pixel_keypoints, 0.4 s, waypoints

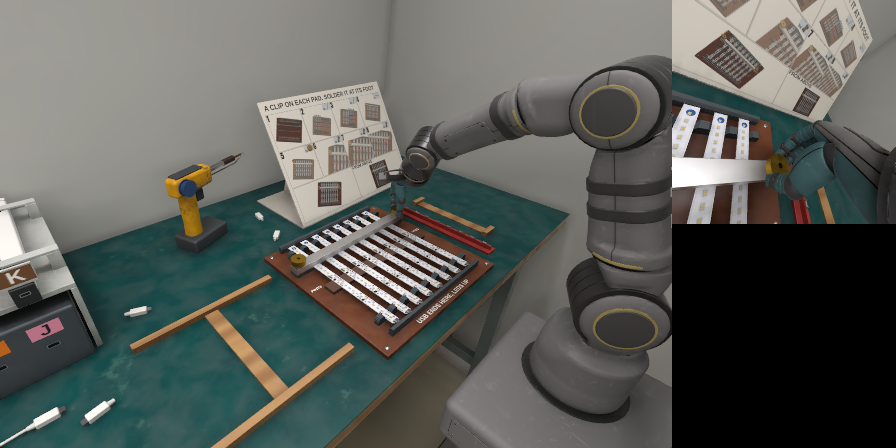R 145 -35 860, -3 85 52, -6 -52 85, 19, tips 12 22 104, 18 55 105, 3 53 105. Base. Camera 450, 2 -85 -52

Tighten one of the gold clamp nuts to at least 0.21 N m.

R565405499558481507560472492t507534483i498475489m501487494 B500500500
